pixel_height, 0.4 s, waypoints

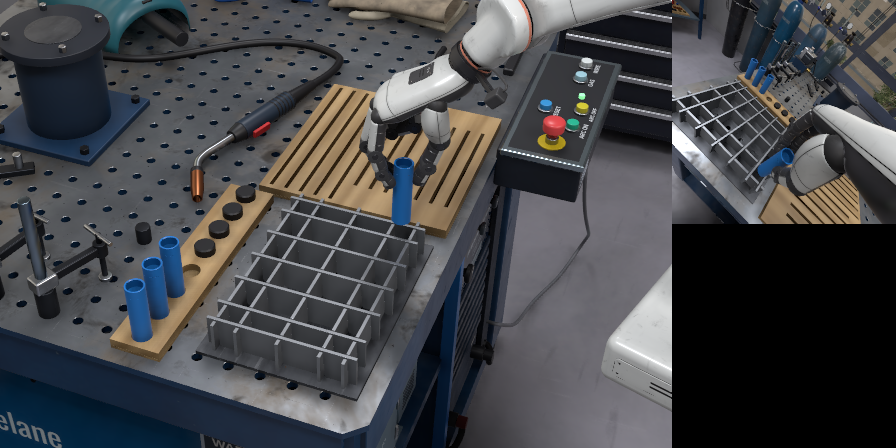R 104 959 1291, 0 100 0, -99 0 15, 19, tips 21 47 177, 34 88 178, 8 86 177, -15 61 80, -31 59 72. Base. Camera 1129, 0 63 77, 100 0 0

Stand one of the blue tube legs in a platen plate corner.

R405176162500500499485t503521494i497486496m500493497r500500500l501499500 B500500500
